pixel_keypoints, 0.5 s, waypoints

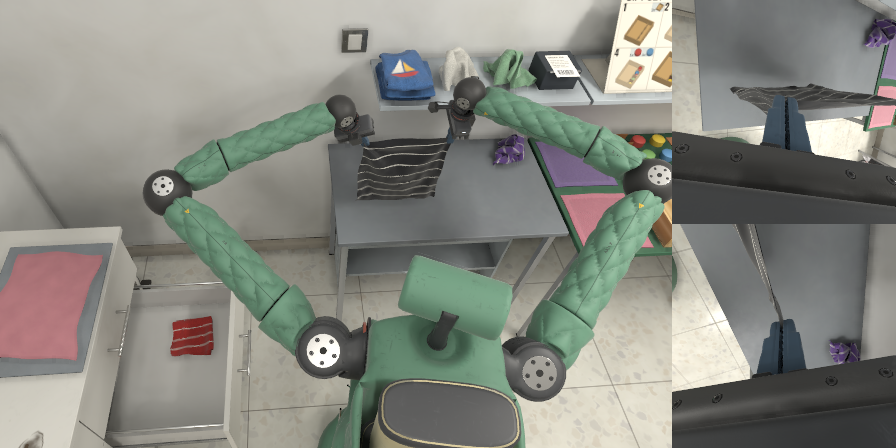R 358 -268 1549, -5 44 90, -8 -90 43, 2. L 89 -254 1530, 37 25 89, 93 -18 -34, 2. Base. Camera 2120, 3 -61 -79

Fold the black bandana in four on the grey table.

R623335502613373503612369501 L514351502529375503525376501 B500500499
